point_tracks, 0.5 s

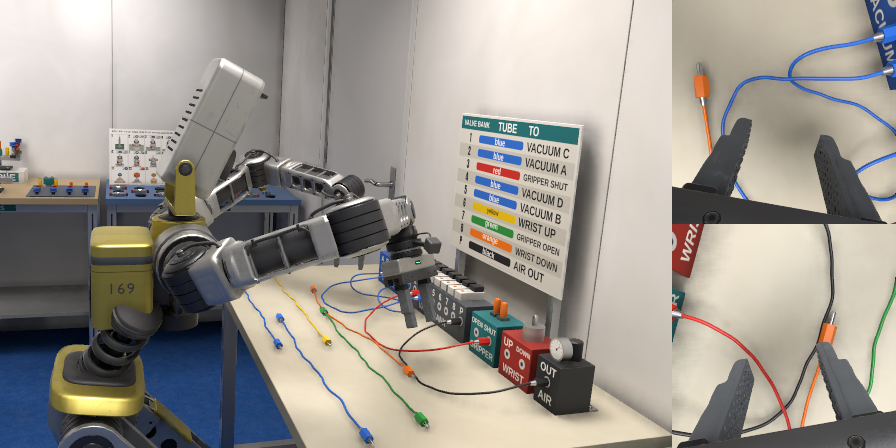R 163 182 1318, 22 97 -7, -69 10 -72, 51. L 32 97 1718, 2 85 53, 98 10 -18, 51. Base. Camera 521, 6 -98 -19
0: (405.9, 256.6, 1.326)
1: (430.6, 313.8, 1.343)
2: (408.5, 321.2, 1.293)
10: (347.5, 221.3, 1.654)
11: (361.6, 263.2, 1.712)
12: (334.0, 260.2, 1.725)
base: (0.000, 0.000, 0.000)

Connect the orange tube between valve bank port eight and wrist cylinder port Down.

0: (395.3, 263.3, 1.332)
1: (421.0, 323.0, 1.332)
2: (385.0, 327.4, 1.296)
10: (336.7, 225.1, 1.679)
11: (347.0, 264.8, 1.749)
12: (315.5, 264.1, 1.736)
